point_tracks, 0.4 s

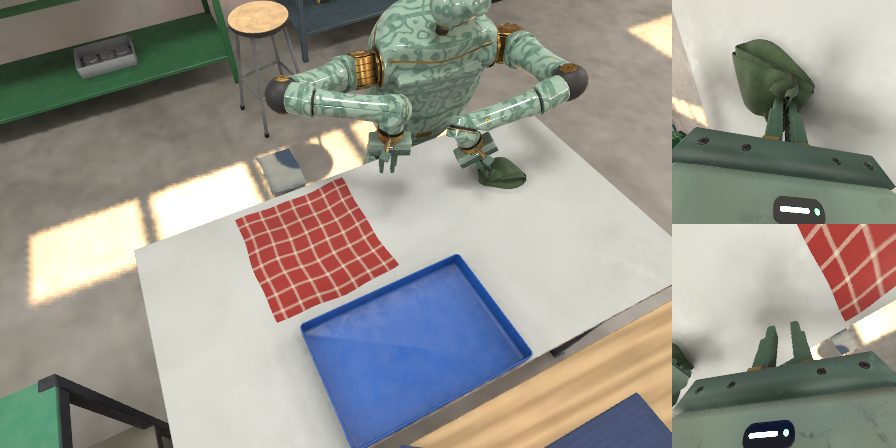R 147 -162 1168, 4 56 83, -100 1 3, 20. L 461 -176 1255, 56 41 72, -82 43 39, 5. Base. Camera 992, -4 -57 -82
0: (389.1, 136.2, 1.068)
1: (392.9, 166.8, 1.167)
2: (379.1, 167.0, 1.168)
10: (471.7, 144.9, 1.169)
11: (479.9, 168.1, 1.260)
12: (487.8, 164.1, 1.250)
base: (0.000, 0.000, 0.000)

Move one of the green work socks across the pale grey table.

0: (389.4, 136.4, 1.068)
1: (393.1, 167.0, 1.167)
2: (379.3, 167.2, 1.168)
10: (471.5, 145.1, 1.169)
11: (477.4, 169.4, 1.264)
12: (489.9, 163.1, 1.248)
